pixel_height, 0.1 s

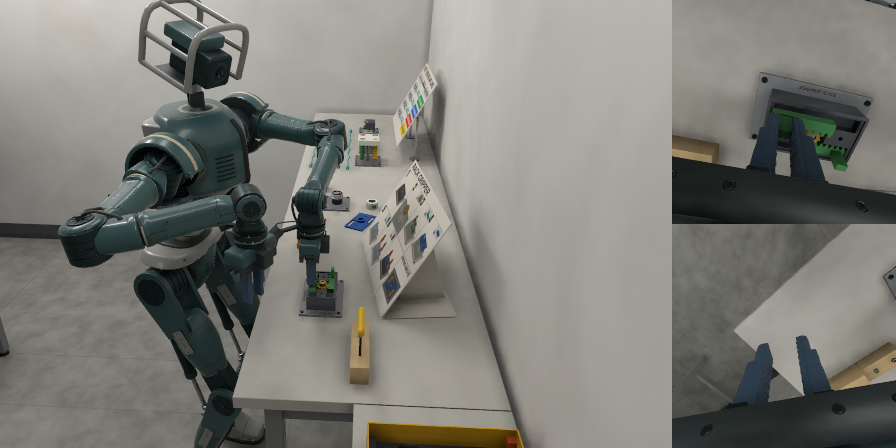R -162 670 1004, 0 100 0, 51 0 86, 26. L -49 759 1211, 1 100 0, 5 0 100, 13. Base. Camera 851, 1 45 89, 100 -2 0

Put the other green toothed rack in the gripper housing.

R252292181 L310277088500500500487 B500500500
